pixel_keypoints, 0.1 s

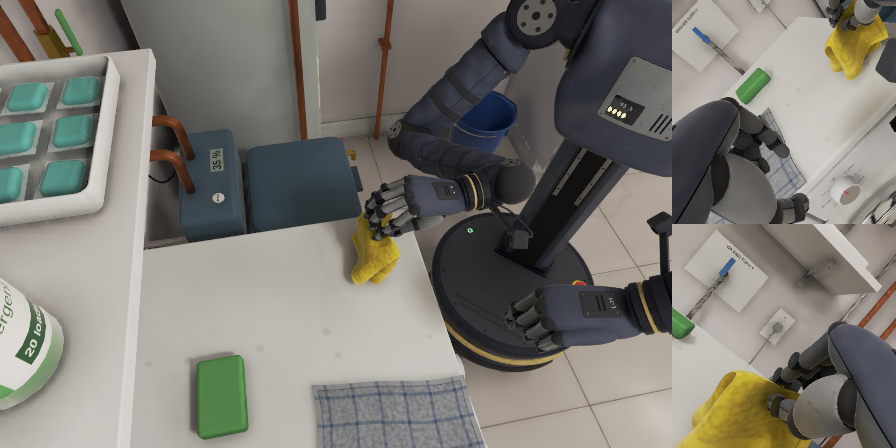R 80 14 731, -71 49 50, -66 -24 -71, 3, tips 16 42 123, 23 59 128, 4 62 127, -13 76 122, -27 80 109. L 271 142 617, -21 53 82, 97 21 11, 22, tips 15 -21 124, 15 -73 126, 6 -43 74, -10 -40 66, -22 -40 59. Camera 1568, 0 -56 -83

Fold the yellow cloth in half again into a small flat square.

R594460486533514478528510481t505538475i495467485m500496499r500500500l500500500 L749598500707654500676645499t500500500i500500500m500500500l500500499
